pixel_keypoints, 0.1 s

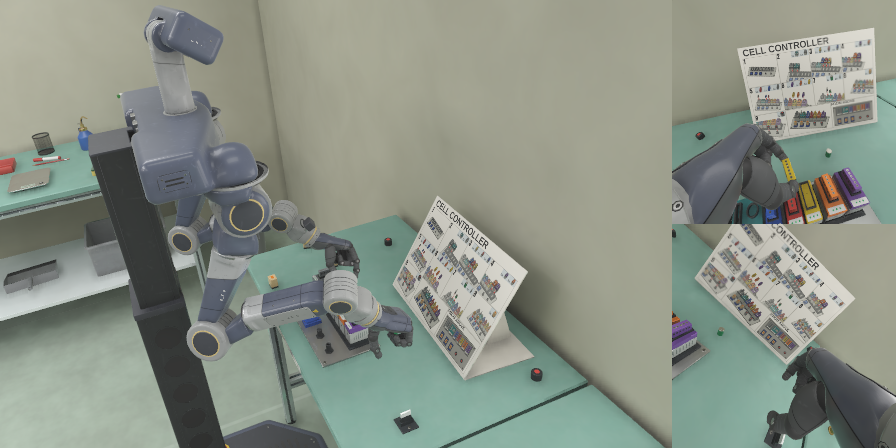R 122 272 1228, 9 87 49, 89 -30 36, 31, tips 15 15 124, 15 79 125, 6 43 74, -10 41 66, -21 39 60. L 33 140 1490, 32 95 4, -88 31 -36, 17, tips 15 -24 124, 15 -67 125, 6 -45 62, -10 -43 56, -22 -42 51. Base. Camera 986, -9 -87 -49

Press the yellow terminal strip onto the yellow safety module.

R551618500543690499565675501t500500500m500500500r500500500l500500500 L495531492505598493512594489t502477494i503521493m500501501r500500500l500500500
